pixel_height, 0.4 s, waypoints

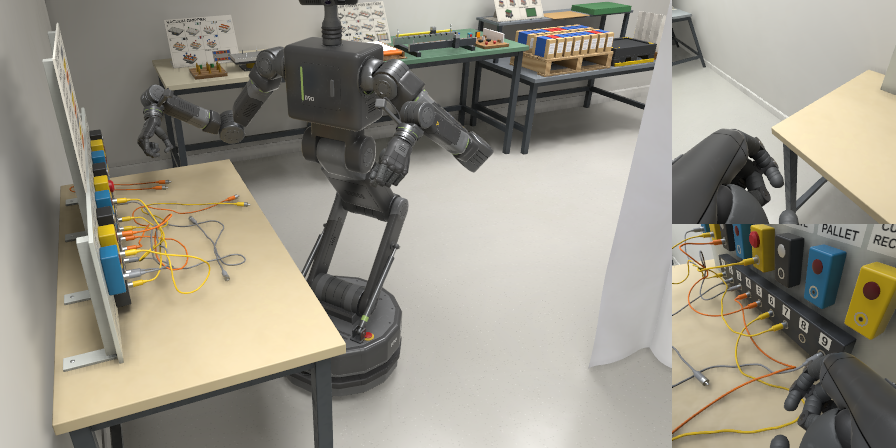R -587 732 1818, 48 84 -27, -53 2 -85, 12, tips 17 27 106, 18 66 107, 6 43 74, -10 41 66, -22 39 59. L 80 645 1391, -56 83 1, 4 1 100, 11, tips 17 -28 107, 17 -66 108, 7 -43 74, -10 -41 66, -21 -40 59. Base. Camera 880, -1 48 88, 100 2 0

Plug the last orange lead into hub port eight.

R163155149500500500501t500500500i501501501m500500500r500500499l500500500 L370183235500500500501t501501500i500500500m500500500r500500501l500500499 B474443504
